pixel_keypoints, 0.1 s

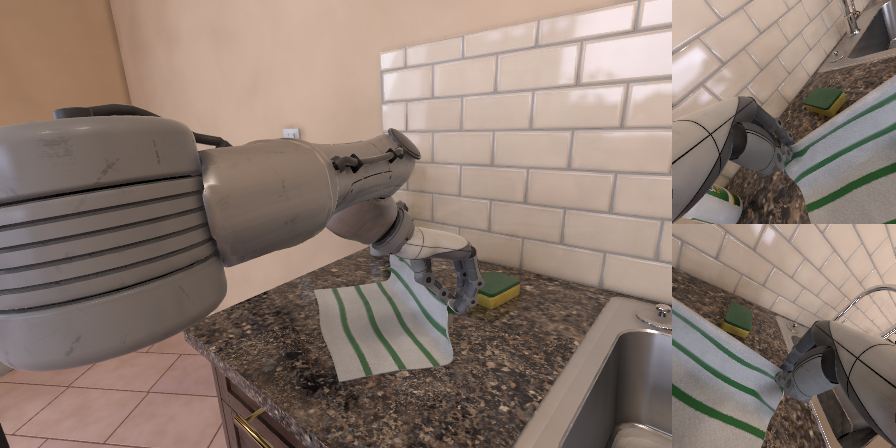R 174 116 584, 29 91 31, 93 -34 12, 0, tips 19 52 130, 18 65 136, 5 57 134, -11 56 131. L 130 53 813, 29 91 31, -94 33 -10, 0, tips 19 -53 131, 28 -62 136, 6 -59 135, -11 -53 131. Camera 1284, -7 -96 -28

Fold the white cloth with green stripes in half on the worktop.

R584506489598615491609607490t502524486i503475490m501492496r500500500 L536455496549535497557530496t503475486i493524489m500511495r500500500
